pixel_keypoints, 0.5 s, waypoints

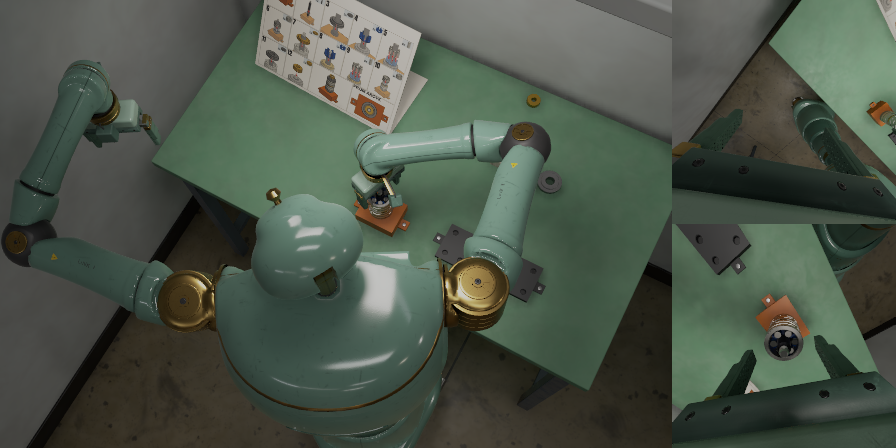R 98 -74 1666, 9 34 94, -78 61 -15, 82. L -419 -170 1484, 9 33 94, 100 -3 -8, 110. Base. Camera 2548, -9 -33 -94

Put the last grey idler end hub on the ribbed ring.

R573395471591409473556450473 L269330500 B500500500
